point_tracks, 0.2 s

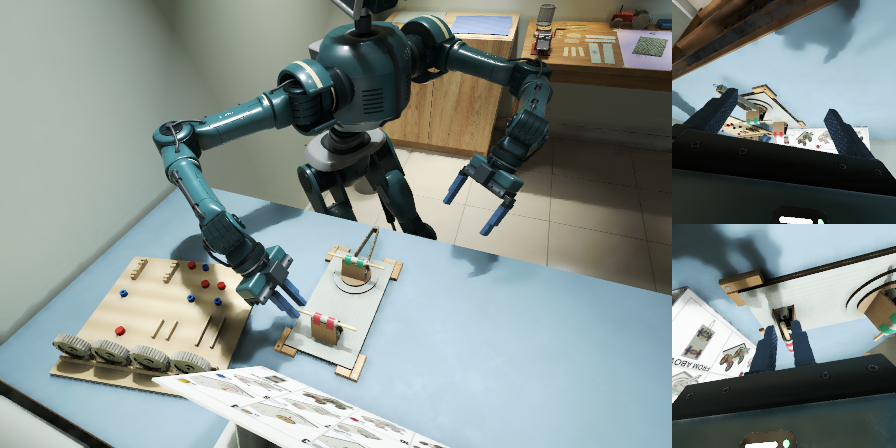R -79 166 754, 58 72 39, 40 -66 63, 19. L 290 -22 835, -43 80 41, 46 59 -67, 110. Base. Camera 712, -9 -72 -69
0: (255.9, 265.5, 0.707)
1: (290.8, 313.9, 0.741)
2: (299.8, 298.1, 0.766)
10: (498.6, 166.3, 0.786)
11: (486.9, 230.7, 0.792)
12: (446.5, 197.2, 0.879)
base: (0.000, 0.000, 0.000)

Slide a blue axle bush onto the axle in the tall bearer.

0: (256.0, 265.3, 0.707)
1: (290.4, 314.4, 0.740)
2: (300.1, 297.5, 0.767)
10: (498.6, 166.2, 0.786)
11: (486.9, 230.6, 0.792)
12: (446.4, 197.2, 0.879)
